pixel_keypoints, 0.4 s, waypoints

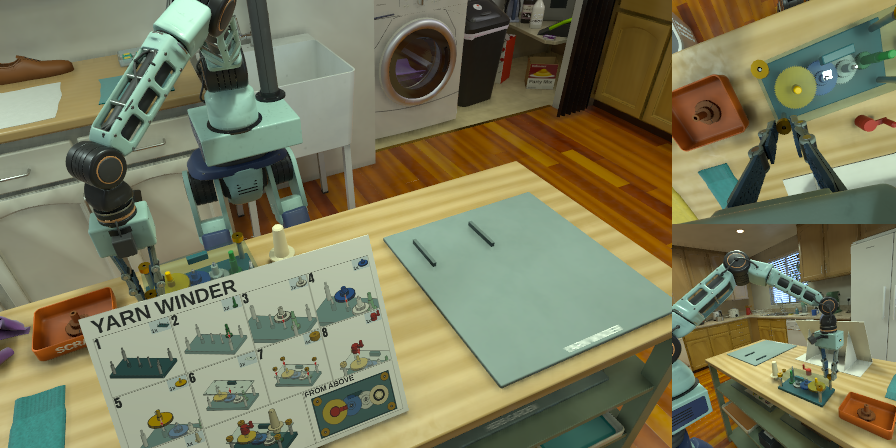R -358 129 937, 6 79 61, 94 -25 23, 23. Base. Camera 740, -6 -79 -61

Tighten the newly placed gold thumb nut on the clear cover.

R294527499307595510322600489 B500500500
